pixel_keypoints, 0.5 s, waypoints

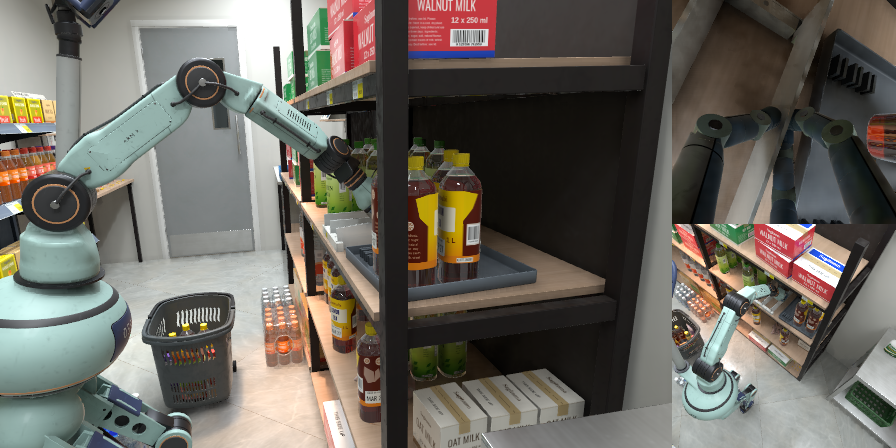R 164 -1 1147, 70 69 19, 12 15 -98, 0, tips 0 -11 145, 4 2 146, -5 3 145. Base. Camera 1204, -4 -97 -24

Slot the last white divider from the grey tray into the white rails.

R529450500557496515562501485t500525483i468481468m531482471 B500500500
